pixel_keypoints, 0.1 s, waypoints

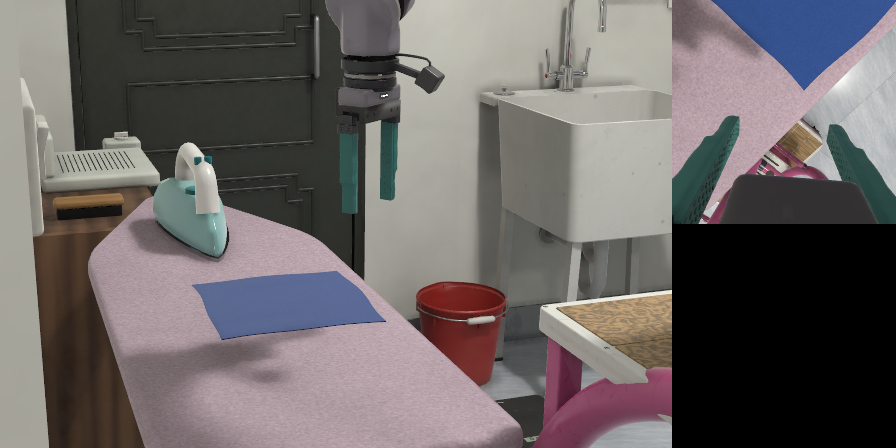R 41 -34 1345, 0 96 26, 58 -22 79, 73. Camera 1384, 0 -96 -27

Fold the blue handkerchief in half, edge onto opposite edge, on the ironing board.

R494340537483491533503464540
